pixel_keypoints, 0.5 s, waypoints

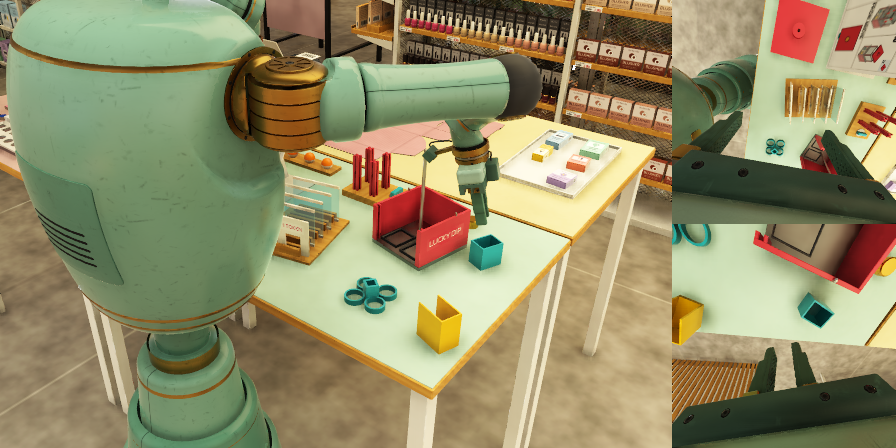R 286 -18 1323, 24 87 43, 30 -49 82, 22. L -170 -215 1326, 0 86 52, 62 -41 67, 110. Base. Camera 831, 0 -85 -52

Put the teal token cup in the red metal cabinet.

R643426525656506538645491536 L409246500 B500500500
